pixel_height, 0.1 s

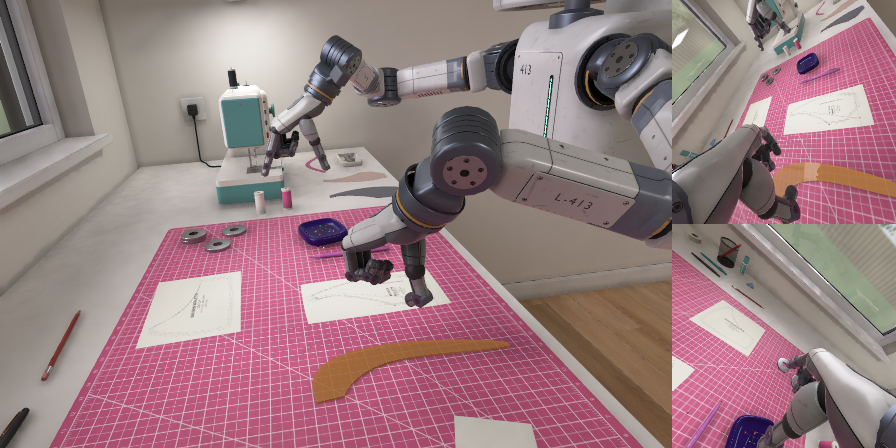R -93 215 838, 0 100 0, -99 0 -14, 72, tips 15 -12 123, 16 105 124, 6 44 75, -10 40 66, -22 39 60. L 49 286 470, 1 100 1, 67 0 -75, 29, tips 16 -16 112, 16 -75 107, 6 -44 74, -10 -40 66, -22 -39 59. Camera 391, -2 37 93, 100 6 0

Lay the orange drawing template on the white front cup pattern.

R294167176500500500499t500500500i500500500m500500500r500500500l500500500 L383318064499527500501t500501498i499500500m500501501r500499500l501500500
